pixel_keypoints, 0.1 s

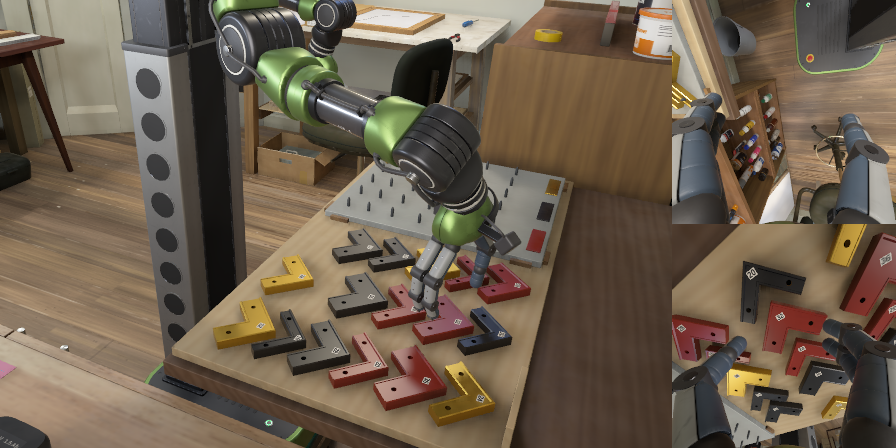R 159 91 798, -3 87 49, -78 28 -56, 84, tips 0 -51 145, 12 50 147, -12 51 147. L -20 -266 1426, 16 94 29, -77 -7 63, 126, tips 0 75 145, 12 -74 147, -12 -74 147. Base. Camera 1420, 3 -88 -48

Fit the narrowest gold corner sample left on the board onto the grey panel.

R633513436646612443590659435t500500500i500500500m500500500 L483261500 B500500500
